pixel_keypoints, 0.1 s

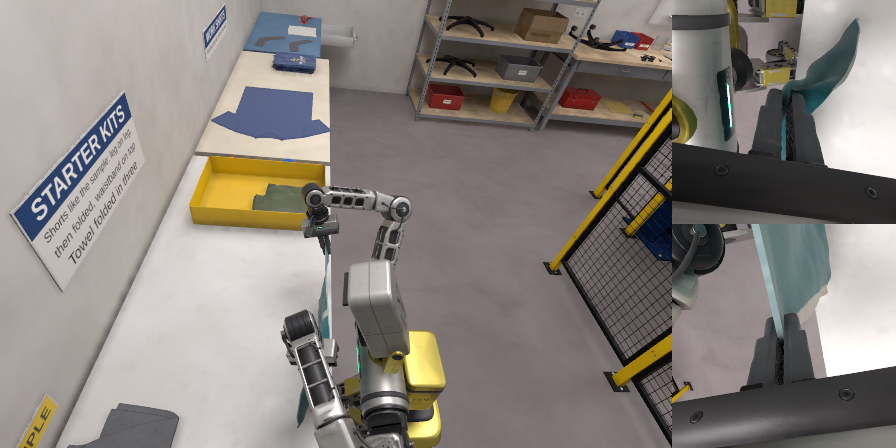R -30 87 1222, 19 83 52, -98 15 12, 3. L -35 366 928, 19 71 68, -97 5 22, 6. Base. Camera 2010, 11 -72 -68

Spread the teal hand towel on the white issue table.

R480492502490538502487538501 L471683501476717501489718500 B500500500
